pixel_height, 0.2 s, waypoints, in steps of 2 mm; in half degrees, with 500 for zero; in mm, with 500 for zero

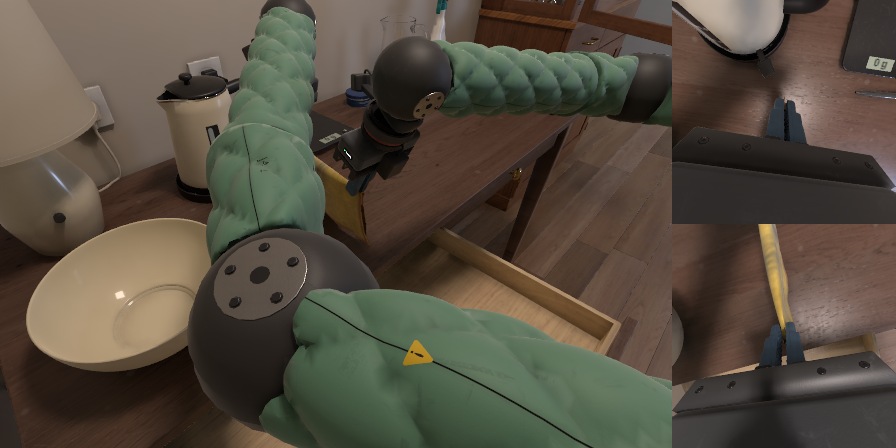R 27 334 493, -26 91 33, 79 0 62, 8. L -109 334 673, -16 97 20, 79 0 62, 3. Camera 1228, -1 64 77, 100 2 0

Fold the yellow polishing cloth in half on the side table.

R356185447500500500499 L283134447500500500499
